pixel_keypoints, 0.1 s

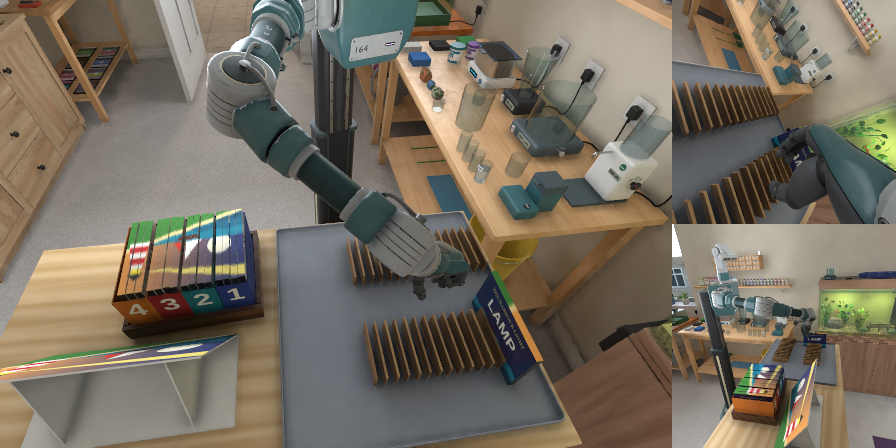R 178 118 659, 9 76 64, 77 -46 44, 32, tips 15 23 125, 24 70 125, 7 70 125, -10 40 66, -22 39 59. Base. Camera 757, 1 -65 -76

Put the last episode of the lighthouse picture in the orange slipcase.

R635526500614605500634593486t500500500i500500500m500500500r500500500l500501500 B500500500
